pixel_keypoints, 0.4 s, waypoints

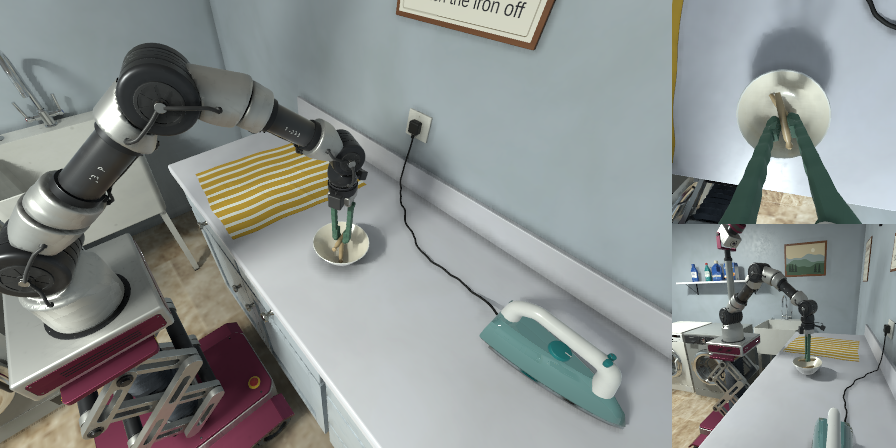R 15 31 843, 0 70 72, 89 32 -31, 10. Camera 707, 0 -70 -71

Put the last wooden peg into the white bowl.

R505478525497521526513530520
